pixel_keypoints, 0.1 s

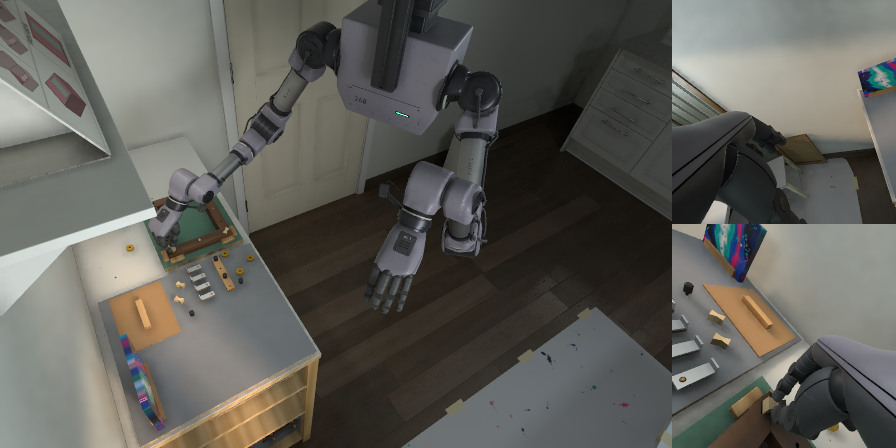R -535 72 1348, -13 71 69, -59 51 -63, 0, tips 14 38 124, 21 54 126, 5 45 62, -12 43 55, -28 40 51. L 97 117 864, -8 67 73, 46 -63 63, 96, tips 15 12 123, 26 -105 124, 5 -106 125, -16 -106 122, -40 -102 103. Base. Camera 1142, 8 -67 -73

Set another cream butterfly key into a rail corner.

R328493501339529503330536499t503511497i499489495m500500500r500500500l500500500 L556527500 B500500500
